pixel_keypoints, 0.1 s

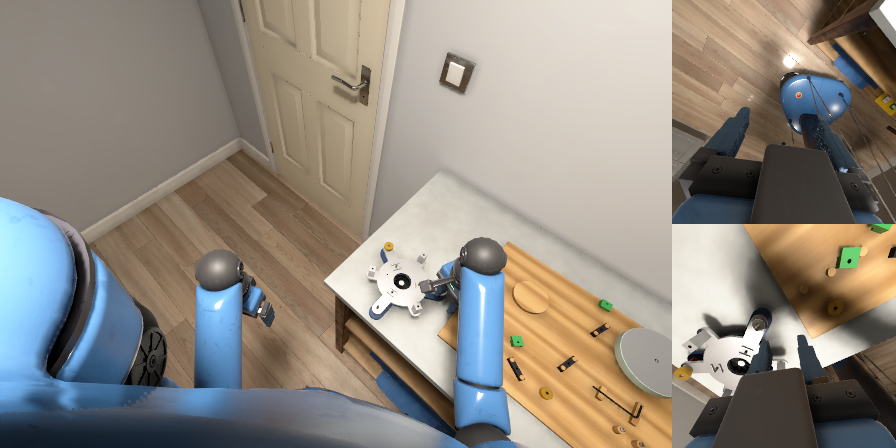R 271 185 779, 0 55 83, 41 76 -50, 38. L -201 204 737, 0 56 83, 95 26 -17, 94. Base. Camera 836, 0 -56 -83

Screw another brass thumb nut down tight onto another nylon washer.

R641610484613624482632650488 B500500500
